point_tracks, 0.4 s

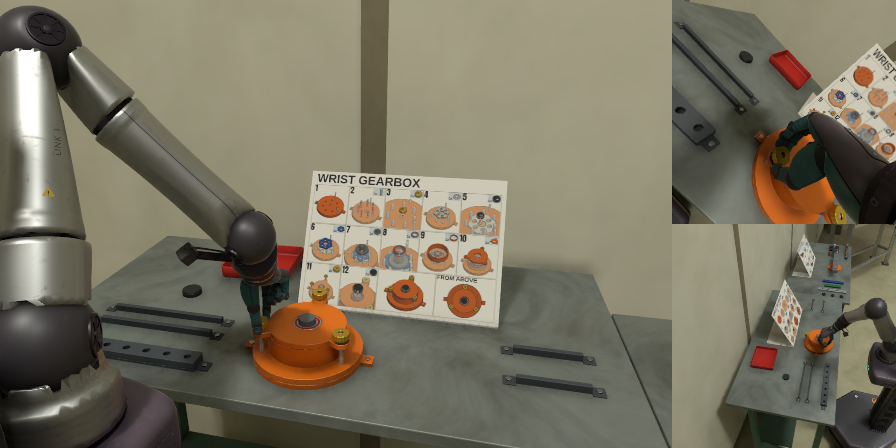R -136 170 934, 1 93 36, 1 -36 93, 24, tips 14 26 124, 24 64 125, 6 65 125, -9 40 60, -21 39 54. Base. Camera 586, -1 -93 -36
0: (253.9, 257.8, 0.891)
1: (256.5, 326.0, 0.914)
2: (260.1, 312.9, 0.955)
3: (0.014, 0.026, 0.124)
4: (0.024, 0.064, 0.125)
5: (0.006, 0.065, 0.125)
6: (-0.009, 0.040, 0.060)
7: (-0.021, 0.039, 0.054)
base: (0.000, 0.000, 0.000)

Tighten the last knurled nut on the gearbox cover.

0: (253.6, 257.7, 0.890)
1: (262.8, 325.7, 0.914)
2: (253.9, 313.1, 0.954)
3: (0.015, 0.025, 0.124)
4: (0.025, 0.066, 0.125)
5: (0.006, 0.066, 0.125)
6: (-0.010, 0.040, 0.060)
7: (-0.021, 0.039, 0.055)
